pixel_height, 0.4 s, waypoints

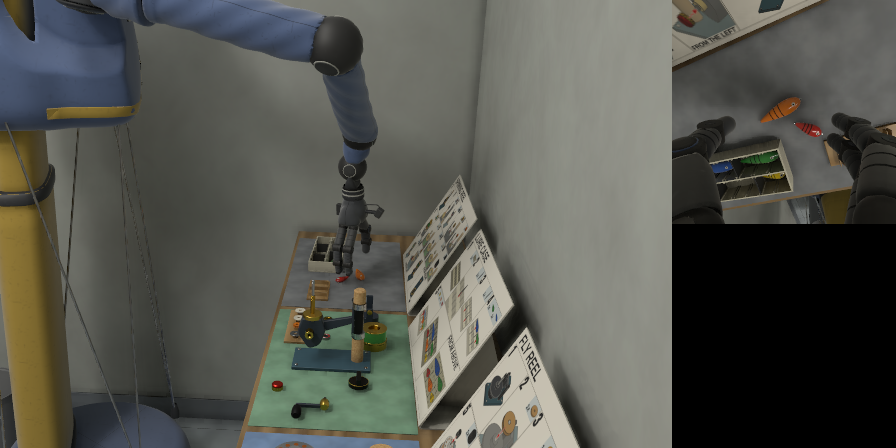R 76 749 1967, 6 100 7, -43 9 -90, 126, tips 0 -76 177, 15 72 178, -15 71 178. Camera 811, 1 32 95, 100 -3 0

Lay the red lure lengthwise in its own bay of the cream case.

R346261053493430502472t500512500i500481500m500480500
